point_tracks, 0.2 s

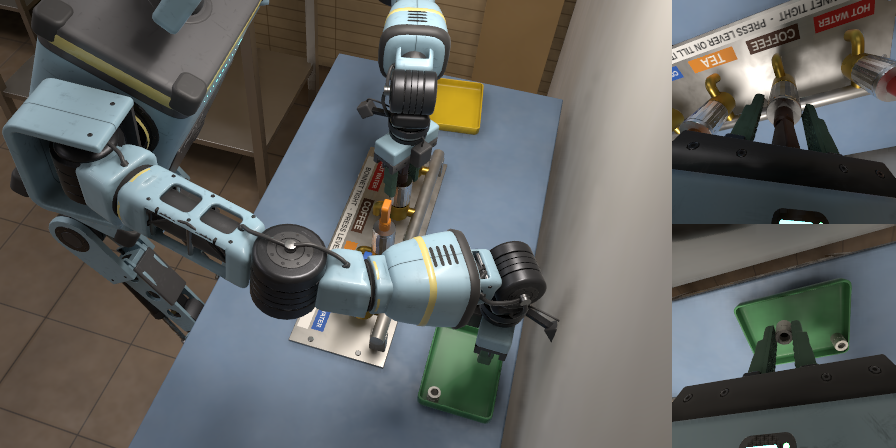R 241 201 1084, -1 63 77, -32 73 -60, 19. L 119 -77 1235, -1 63 77, 74 -51 43, 48. Base. Camera 1033, 0 -63 -77
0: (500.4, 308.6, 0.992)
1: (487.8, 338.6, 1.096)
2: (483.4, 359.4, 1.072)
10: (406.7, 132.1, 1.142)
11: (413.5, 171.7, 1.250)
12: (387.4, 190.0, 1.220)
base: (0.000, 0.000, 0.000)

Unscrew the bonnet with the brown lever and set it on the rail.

0: (500.3, 308.6, 0.991)
1: (487.3, 341.2, 1.093)
2: (483.9, 356.7, 1.075)
10: (406.7, 132.1, 1.142)
11: (413.4, 171.7, 1.250)
12: (387.3, 190.0, 1.220)
